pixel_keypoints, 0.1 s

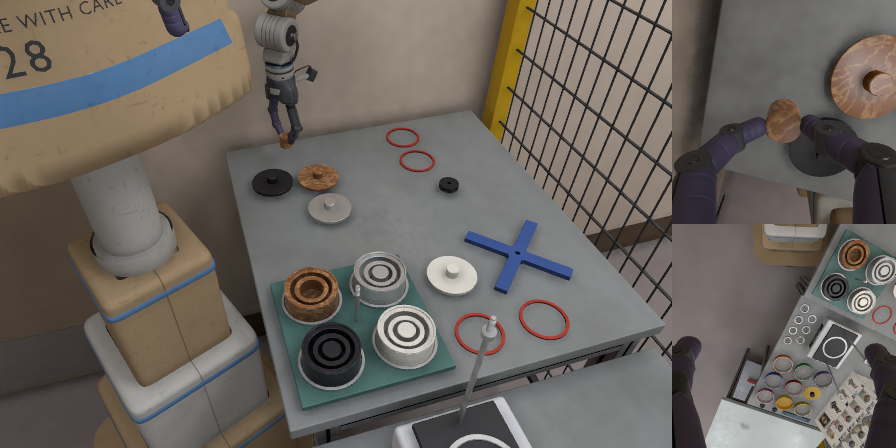R -178 -123 356, 0 73 69, 78 -44 45, 126, tips 0 -74 146, 0 74 147. L -114 -203 1173, 1 72 69, 61 55 -58, 24, tips 0 20 146, 0 -21 146. Base. Camera 740, -1 -72 -69

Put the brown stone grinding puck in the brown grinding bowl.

R162065499132280500338191500 L450300476458377481450368474t500489496i500515495 B500500500
